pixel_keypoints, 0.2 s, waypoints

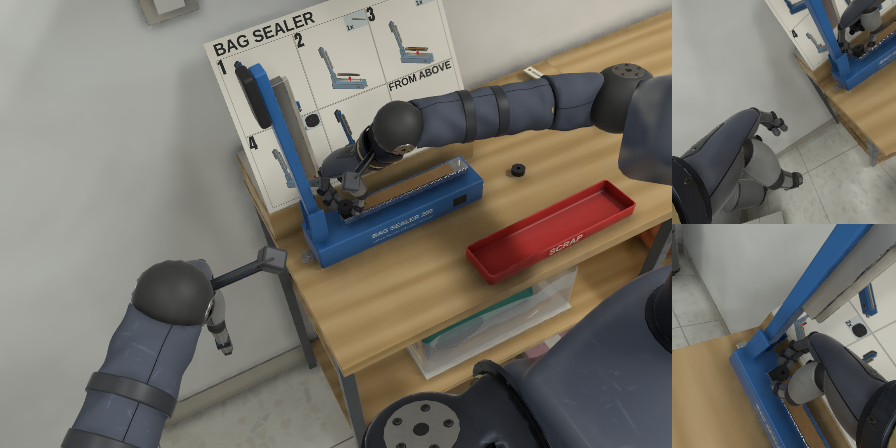R 18 -32 995, 13 66 74, -82 -34 45, 26, tips 16 28 124, 23 68 125, 6 69 125, -10 40 63, -21 39 57. L -156 125 758, 12 66 74, 41 65 -64, 70, tips 15 -4 125, 24 -89 126, 6 -89 125, -10 -40 66, -22 -39 60. Base. Camera 810, -12 -66 -74

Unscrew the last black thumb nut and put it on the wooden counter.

R500392500515482497502461502t500500500i500499500m500498500r500500502l500500502 L351558500391684498371602502t500500500i500500500m500500500r500500501l501500500 B500500500
